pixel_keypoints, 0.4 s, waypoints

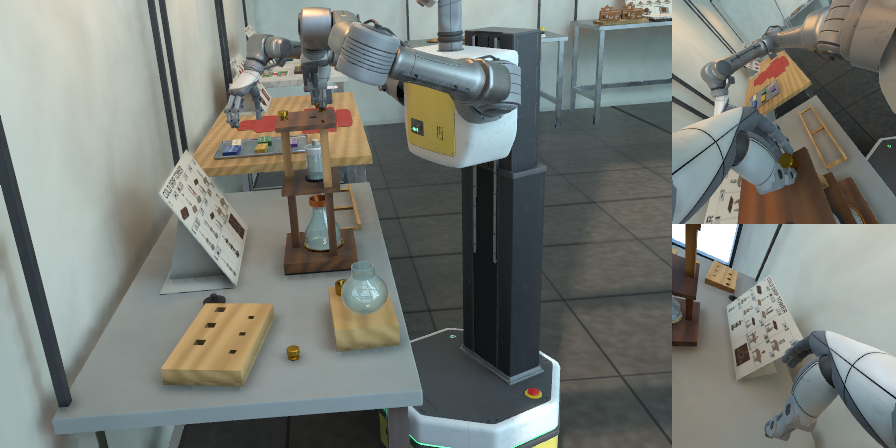R -272 -321 2076, 7 93 35, -64 31 -70, 89, tips 10 -1 133, 26 104 135, 7 104 135, -11 44 71. L -38 -317 1764, 7 94 35, 16 33 -93, 18, tips 16 -33 134, 26 -67 135, 6 -67 135, -11 -44 67. Base. Camera 727, -7 -93 -35

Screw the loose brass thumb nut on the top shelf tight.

R407285500425338502397350499t500500500i500500500m500500500r500500500 L481249501482320507488317495t501486496i499506498m500507498r500499496 B500500500
